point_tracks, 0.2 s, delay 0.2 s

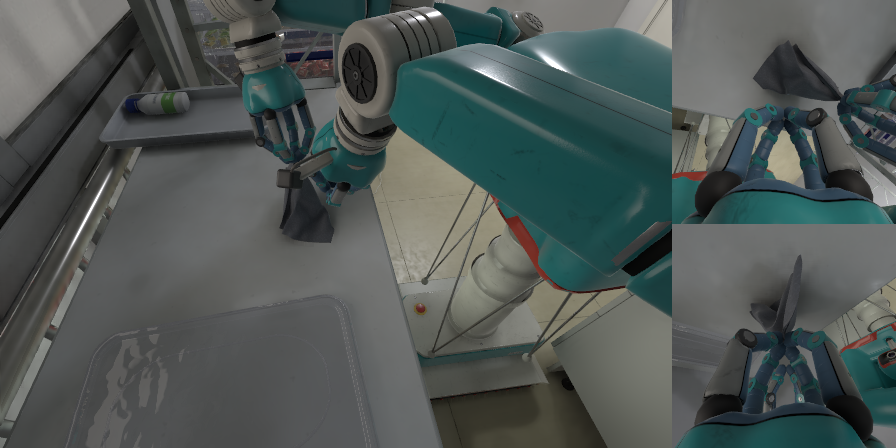R -65 -104 478, 22 80 56, 97 -12 -22, 3, tips 0 -9 121, 8 0 120, 0 7 120, -4 0 119. L -4 -52 437, -23 34 91, -96 -20 -18, 4, tips 0 9 124, 9 0 123, 0 -9 124, -9 0 124. Camera 1328, -2 -64 -77
0: (265.1, 71.6, 0.411)
1: (285.5, 156.4, 0.481)
2: (299.4, 154.0, 0.476)
3: (0.000, -0.009, 0.121)
4: (0.008, 0.000, 0.120)
5: (0.000, 0.007, 0.120)
6: (-0.004, 0.000, 0.119)
10: (357.8, 134.9, 0.328)
11: (323.6, 184.1, 0.435)
12: (340.4, 187.9, 0.439)
13: (0.000, 0.009, 0.124)
14: (0.009, 0.000, 0.123)
15: (0.000, -0.009, 0.124)
16: (-0.009, 0.000, 0.124)

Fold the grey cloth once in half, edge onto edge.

0: (265.1, 71.6, 0.411)
1: (286.3, 156.3, 0.480)
2: (298.5, 154.2, 0.476)
3: (0.000, 0.001, 0.115)
4: (-0.008, 0.000, 0.110)
5: (0.000, -0.008, 0.110)
6: (0.008, 0.000, 0.111)
10: (357.8, 134.9, 0.328)
11: (324.1, 184.2, 0.435)
12: (339.9, 187.8, 0.439)
13: (0.000, 0.009, 0.123)
14: (0.008, 0.000, 0.123)
15: (0.000, -0.008, 0.123)
16: (-0.008, 0.000, 0.123)
